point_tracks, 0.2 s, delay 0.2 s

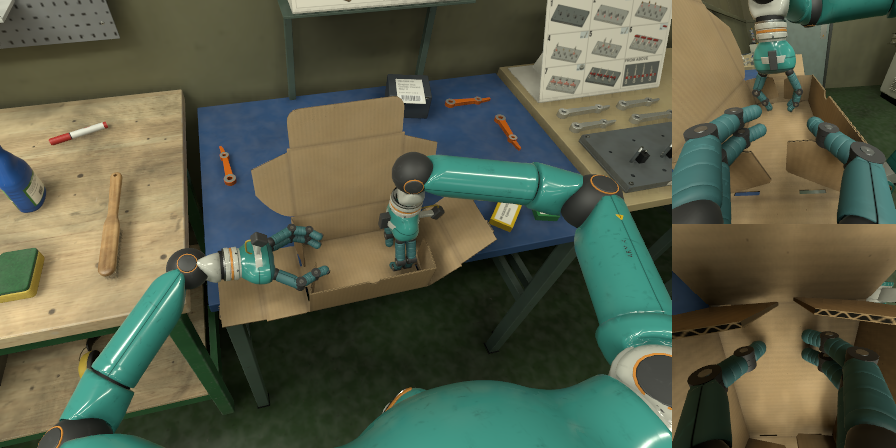R 125 60 904, -3 63 78, 26 76 -60, 39, tips 0 -29 145, 12 27 146, -12 27 146. L -35 59 808, 95 -8 31, 24 83 -50, 47, tips 0 34 145, 12 -32 147, -12 -27 146. Base. Camera 1608, 3 -63 -78
0: (401.7, 215.0, 0.811)
1: (388.5, 240.2, 0.922)
2: (397.9, 262.1, 0.887)
3: (0.000, -0.029, 0.145)
4: (0.012, 0.027, 0.146)
5: (-0.012, 0.027, 0.146)
10: (253.3, 260.4, 0.770)
11: (320.3, 269.2, 0.791)
12: (312.8, 238.6, 0.824)
13: (0.000, 0.034, 0.145)
14: (0.012, -0.032, 0.147)
15: (-0.012, -0.027, 0.146)
base: (0.000, 0.000, 0.000)

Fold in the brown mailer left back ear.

0: (401.0, 219.2, 0.821)
1: (387.8, 242.4, 0.934)
2: (397.6, 265.7, 0.897)
4: (0.012, 0.033, 0.148)
5: (-0.012, 0.029, 0.148)
10: (255.6, 263.1, 0.786)
11: (321.5, 272.9, 0.806)
12: (313.4, 240.1, 0.842)
13: (0.000, 0.036, 0.146)
14: (0.012, -0.033, 0.146)
15: (-0.012, -0.033, 0.147)
